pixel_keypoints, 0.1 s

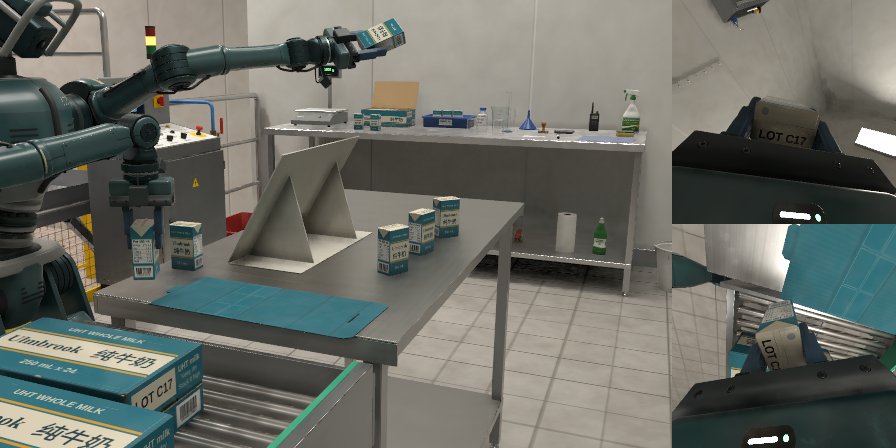R -360 34 1351, 0 97 23, 100 -2 8, 40. L 98 -445 1766, 92 -20 33, -37 -72 59, 63. Base. Camera 471, 0 -97 -23

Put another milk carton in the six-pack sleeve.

R306431500294525500324524500 L501244482538212478552243485 B500500500
